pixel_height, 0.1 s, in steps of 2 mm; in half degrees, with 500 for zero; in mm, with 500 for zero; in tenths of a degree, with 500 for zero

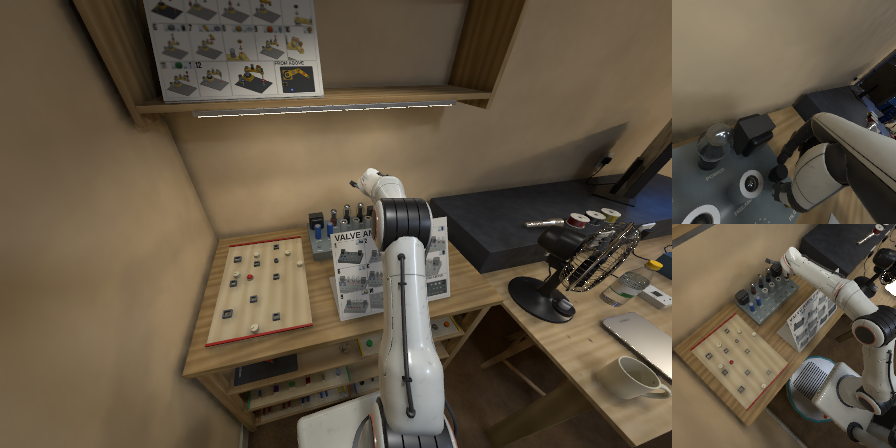R 218 631 836, 0 100 0, 78 0 63, 16, tips 16 40 177, 27 91 178, 9 62 99, -14 58 88, -31 58 80. Base. Camera 1545, 0 61 79, 100 0 0

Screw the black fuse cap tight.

R382222457500500500487t485510500i514491500m500500499r500500500l500500500 B500500500
